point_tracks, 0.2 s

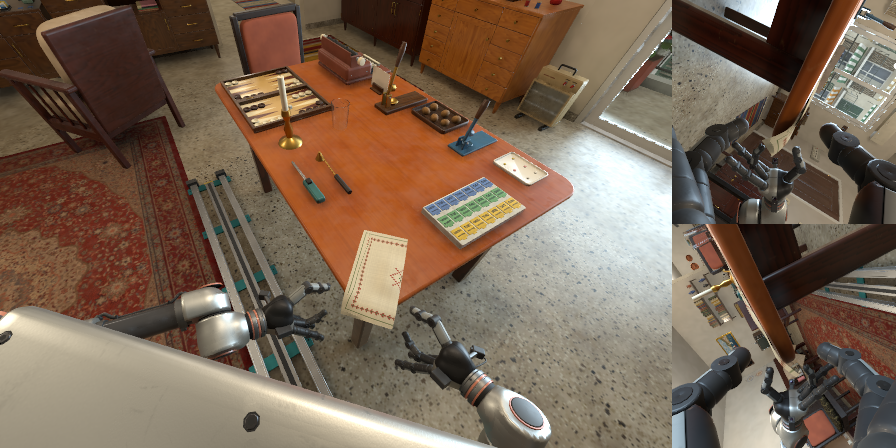R 174 234 610, -53 -43 73, -11 89 44, 59, tips 0 -40 145, 23 102 129, 0 37 146, -23 102 129. L -33 188 645, 85 -14 51, 11 -89 -44, 64, tips 0 42 145, 23 -101 131, 0 -40 147, -23 -98 133. Base. Head 14 52. Camera 621, 0 -62 -79
0: (456.2, 368.1, 0.522)
1: (415.1, 312.0, 0.592)
2: (406.9, 336.9, 0.627)
3: (0.000, -0.040, 0.145)
4: (0.023, 0.102, 0.129)
5: (0.000, 0.037, 0.146)
6: (-0.023, 0.102, 0.129)
10: (273.6, 316.6, 0.584)
11: (322.9, 287.0, 0.627)
12: (319.8, 313.3, 0.664)
13: (0.000, 0.042, 0.145)
14: (0.023, -0.101, 0.131)
15: (0.000, -0.040, 0.147)
16: (-0.023, -0.098, 0.133)
base: (0.000, 0.000, 0.000)
head: (0.252, 0.903)

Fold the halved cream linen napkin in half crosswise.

0: (456.1, 368.2, 0.522)
1: (415.1, 312.0, 0.592)
2: (406.8, 337.0, 0.627)
3: (0.000, -0.039, 0.145)
5: (0.000, 0.038, 0.146)
10: (276.4, 318.0, 0.587)
11: (325.5, 288.7, 0.629)
12: (322.3, 314.5, 0.666)
13: (0.000, 0.041, 0.145)
14: (0.023, -0.103, 0.129)
15: (0.000, -0.039, 0.147)
16: (-0.023, -0.103, 0.128)
